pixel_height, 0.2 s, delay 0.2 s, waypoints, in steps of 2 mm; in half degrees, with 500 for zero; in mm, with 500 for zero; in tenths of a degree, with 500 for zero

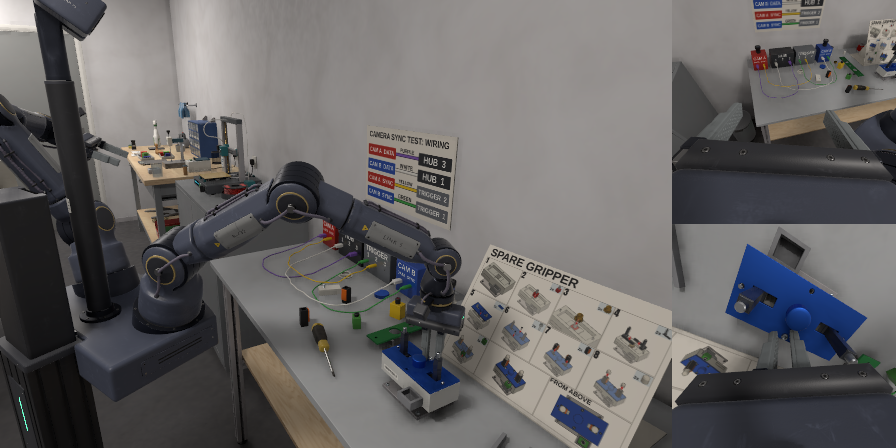R 206 548 802, -1 100 0, -89 -1 46, 15. L -676 213 1357, 87 43 22, 22 5 -97, 110. Base. Camera 1497, 0 30 95, 100 0 0

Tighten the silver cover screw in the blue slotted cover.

R431354475500502500485 L119157642500500500500 B500500500
